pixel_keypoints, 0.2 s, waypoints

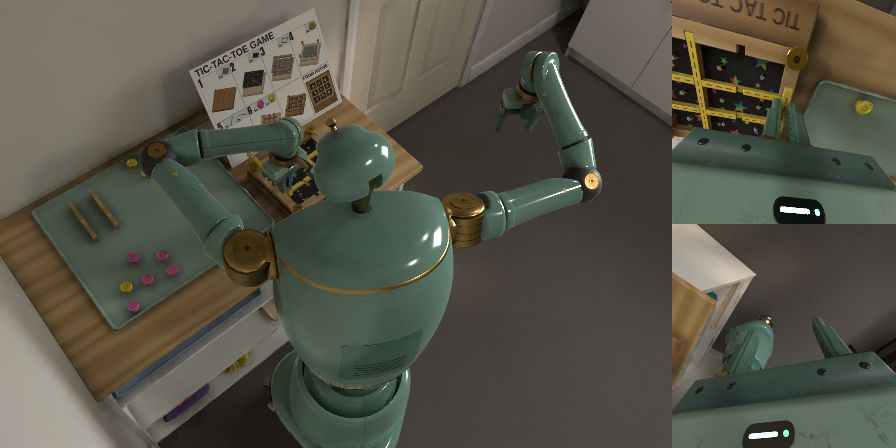R 474 -260 1584, -5 52 85, 100 -2 8, 75. L -136 -99 1579, -7 53 85, -73 55 -40, 9. Base. Camera 1386, 5 -53 -85

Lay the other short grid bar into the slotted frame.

R690306500658354500692353500 L463395506460439507466434505 B500500500
